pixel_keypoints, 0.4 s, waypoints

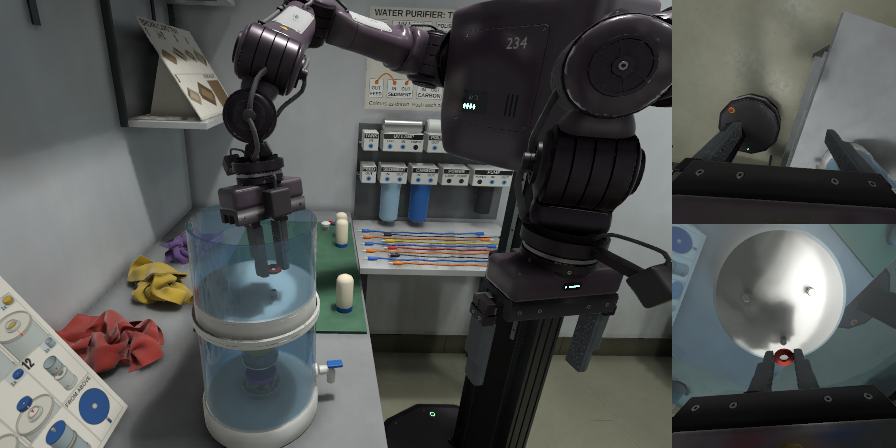R -93 59 559, 9 96 25, 72 -24 65, 25. L 200 145 400, -3 93 37, -98 4 -19, 110. Base. Camera 1322, 3 -93 -36

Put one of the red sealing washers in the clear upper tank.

R426465520426590522447577514 L718552500 B500500500
